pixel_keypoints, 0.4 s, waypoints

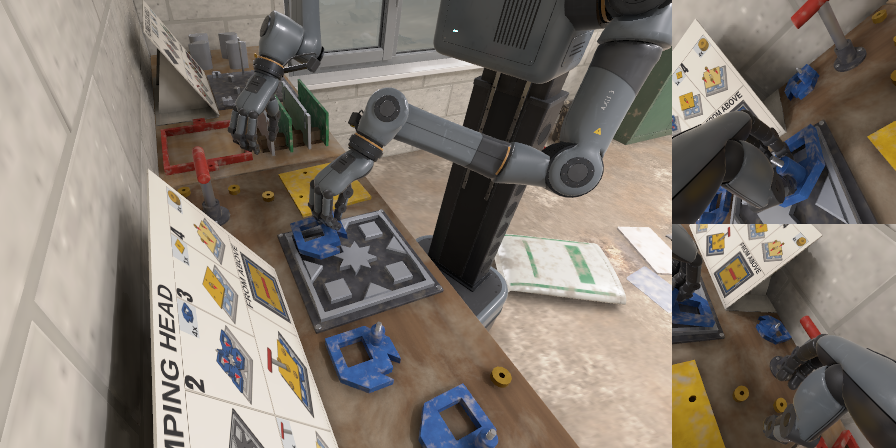R -163 -185 823, -2 75 66, -55 55 -63, 44, tips 17 17 123, 26 77 124, 6 77 124, -15 77 121. L -8 -15 725, 0 81 59, 84 -32 44, 6, tips 16 -35 122, 25 -65 125, 6 -50 123, -13 -53 121. Camera 1324, 2 -75 -66

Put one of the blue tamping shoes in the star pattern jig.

R420295500437366502415385497t500500500i500500500m500500500r500500500 L499399515500484498492488500t505478492i498522492m500501499r500500500
